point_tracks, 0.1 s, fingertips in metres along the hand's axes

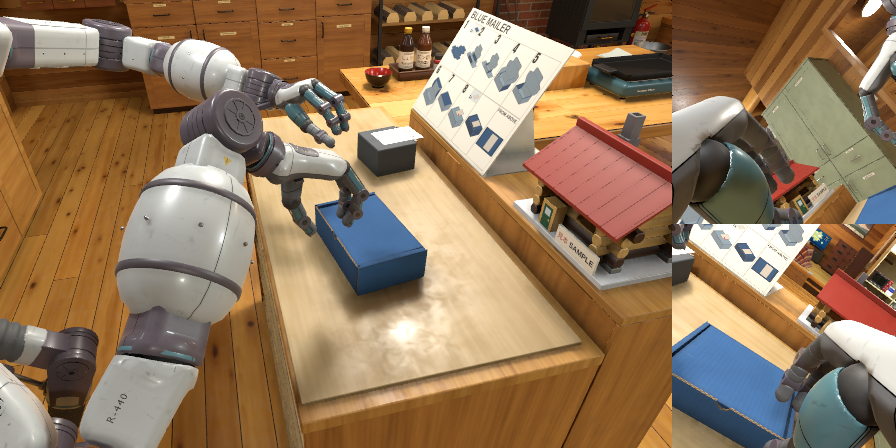R -16 -9 808, 17 77 62, 91 -37 21, 41, tips 21 27 153, 30 89 154, 6 89 155. L -8 -190 1006, 63 77 -13, -38 45 81, 27, tips 21 -34 153, 30 -82 155, 5 -81 155. Base. Camera 1388, -1 -82 -57
0: (311.5, 156.5, 0.733)
1: (308.8, 224.3, 0.801)
2: (342.1, 210.9, 0.814)
3 thumb: (0.021, 0.027, 0.153)
4 index: (0.030, 0.089, 0.154)
5 middle: (0.006, 0.089, 0.155)
10: (295.5, 89.9, 1.022)
11: (327.0, 138.5, 1.025)
12: (335.3, 125.0, 0.987)
13 thumb: (0.021, -0.034, 0.153)
14 index: (0.030, -0.082, 0.155)
15 middle: (0.005, -0.081, 0.155)
base: (0.000, 0.000, 0.000)

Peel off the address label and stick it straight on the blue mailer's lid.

0: (311.5, 156.2, 0.735)
1: (308.7, 223.9, 0.803)
2: (342.1, 210.5, 0.816)
4 index: (0.030, 0.089, 0.155)
10: (295.6, 89.9, 1.024)
11: (327.0, 138.5, 1.027)
12: (335.3, 125.0, 0.989)
base: (0.004, 0.014, -0.011)
